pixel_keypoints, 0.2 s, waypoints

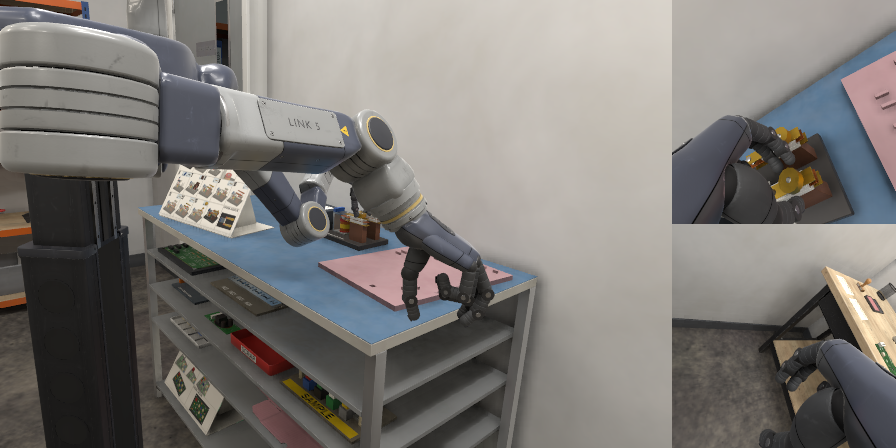R 134 113 600, -3 97 25, 100 4 -2, 49, tips 15 14 125, 24 79 126, 6 78 125, -10 40 66, -21 40 60. L 79 -37 1415, -3 97 26, -69 17 -71, 33, tips 15 -23 124, 24 -71 126, 6 -71 125, -10 -42 59, -22 -41 53. Base. Camera 428, 4 -97 -25

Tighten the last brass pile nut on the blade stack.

R611494500573627501631630500t500500500m500499500r500500500l499500499 L528422500523484493527478507t500501500i500500500m500499500r500501504l501501504 B500500500
